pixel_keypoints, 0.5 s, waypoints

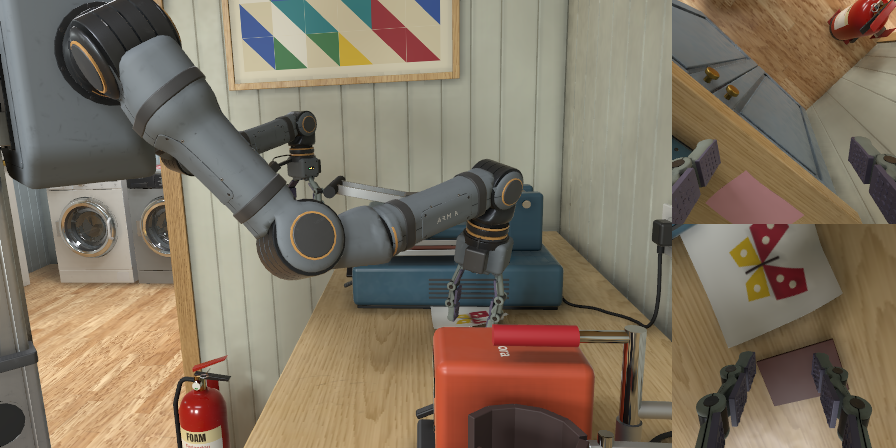R 225 151 919, -5 92 40, 85 24 -46, 51. L -80 -28 1450, 4 98 21, -59 -14 79, 106. Camera 400, -5 -98 -21

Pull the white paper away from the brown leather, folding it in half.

R649556468626614507643646508 L466414500456478500482487500
